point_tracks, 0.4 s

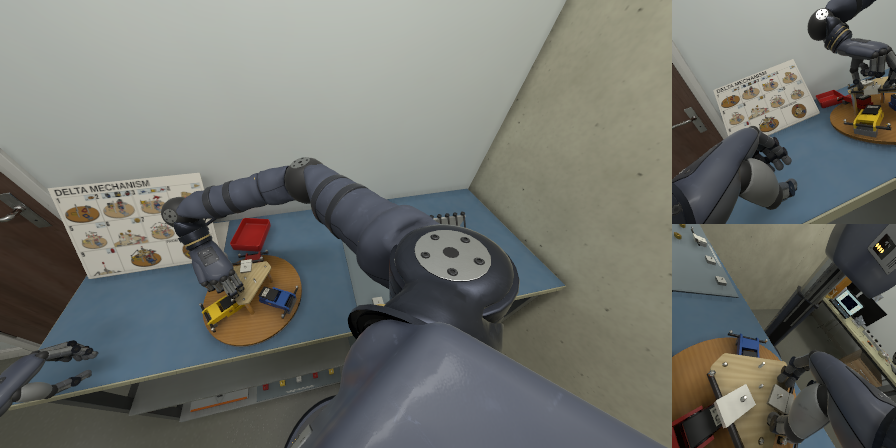R -280 161 607, 0 71 71, 65 54 -54, 43, tips 15 17 124, 24 75 125, 6 75 125, -10 41 63, -22 40 55. L -545 307 487, 27 34 90, 19 90 -40, 20, tips 15 -30 124, 21 -64 126, 4 -64 125, -12 -65 122, -27 -67 110. Base. Head -55 46. Camera 664, 0 -70 -72
0: (215.0, 255.6, 0.523)
1: (227.2, 274.7, 0.624)
2: (236.5, 290.5, 0.590)
3: (0.015, 0.017, 0.124)
4: (0.024, 0.075, 0.125)
5: (0.006, 0.075, 0.125)
6: (-0.010, 0.041, 0.063)
7: (-0.022, 0.040, 0.055)
10: (-6.3, 380.1, 0.379)
11: (81.9, 374.9, 0.479)
12: (86.6, 353.9, 0.495)
13: (0.015, -0.030, 0.124)
14: (0.021, -0.064, 0.126)
15: (0.004, -0.064, 0.125)
16: (-0.012, -0.065, 0.122)
17: (-0.027, -0.067, 0.110)
base: (0.000, 0.000, 0.000)
head: (-0.968, 0.798)

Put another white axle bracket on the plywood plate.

0: (214.6, 254.7, 0.520)
1: (226.9, 273.8, 0.622)
2: (236.3, 290.2, 0.587)
3: (0.014, 0.015, 0.124)
5: (0.006, 0.076, 0.125)
6: (-0.010, 0.040, 0.065)
7: (-0.022, 0.039, 0.059)
10: (-6.1, 379.9, 0.379)
11: (82.0, 374.7, 0.479)
12: (86.7, 353.8, 0.495)
17: (-0.027, -0.068, 0.110)
